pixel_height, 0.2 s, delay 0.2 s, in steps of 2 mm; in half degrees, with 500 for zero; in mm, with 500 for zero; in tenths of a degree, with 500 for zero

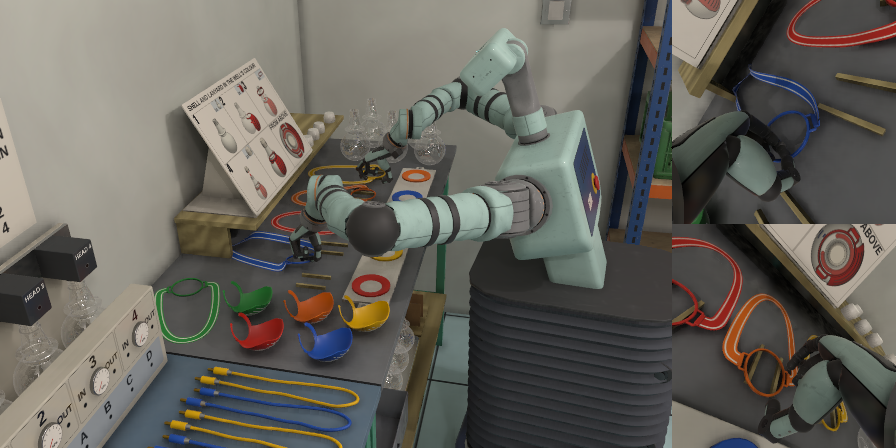R 72 746 1648, 0 100 0, -87 0 49, 27, tips 13 12 91, 13 67 91, 5 37 62. L -95 781 1293, 17 98 -12, 84 -21 -50, 0, tips 16 -33 90, 16 -43 91, 5 -36 59. Base. Camera 1596, -2 47 88, 100 5 0

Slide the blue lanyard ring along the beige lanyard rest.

R374181425500500500501t500500500i500500500m501500500 L313263407t501499500i501505497m500500499 B500500500
